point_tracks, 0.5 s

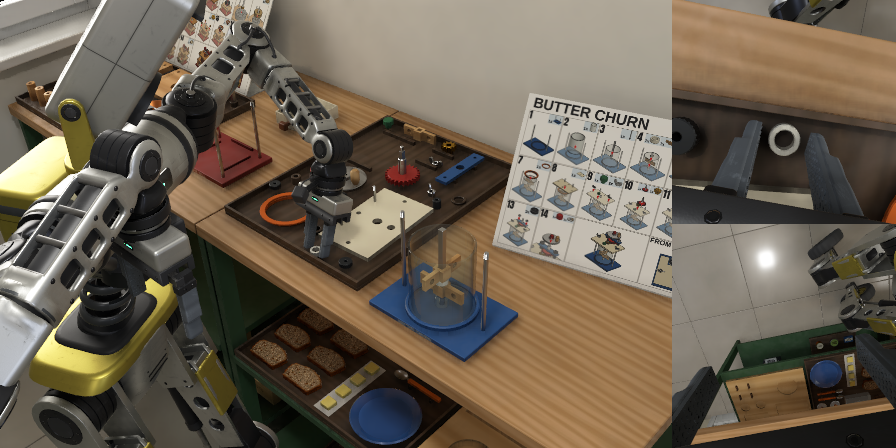R -212 100 989, 7 81 58, -71 -37 60, 110. L -38 44 1578, -15 90 41, -66 -40 64, 36. Base. Camera 970, -7 -81 -58
0: (142.7, 225.4, 0.919)
1: (194.8, 327.7, 0.949)
2: (133.7, 282.6, 1.028)
10: (324.7, 189.5, 1.529)
11: (306.9, 239.6, 1.596)
12: (325.2, 251.5, 1.560)
base: (0.000, 0.000, 0.000)

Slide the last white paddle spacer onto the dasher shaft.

10: (324.6, 189.5, 1.528)
11: (312.5, 243.3, 1.583)
12: (319.0, 247.6, 1.570)
